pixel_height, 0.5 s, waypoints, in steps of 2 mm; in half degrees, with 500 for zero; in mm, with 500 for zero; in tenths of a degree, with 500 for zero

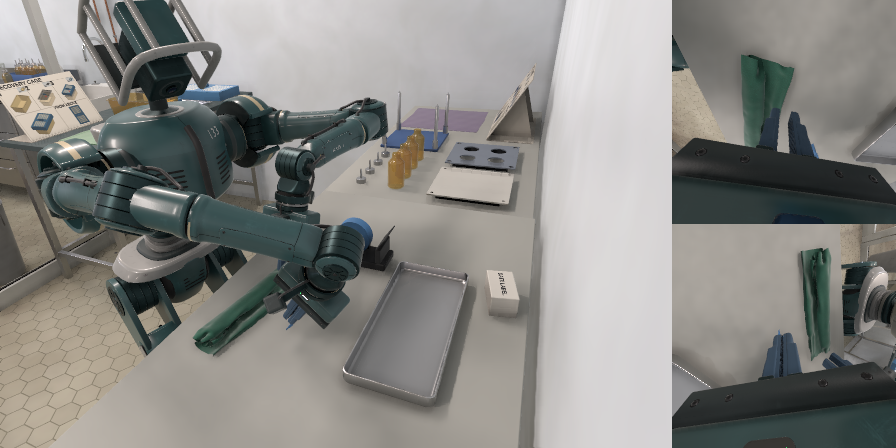R -98 487 579, -42 82 38, -70 -57 43, 2. L -124 491 735, -15 96 -24, 85 0 -53, 14. Base. Camera 1440, -2 48 88, 100 5 0

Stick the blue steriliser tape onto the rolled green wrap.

R292314476500500500502 L271298451527500482504 B500500500
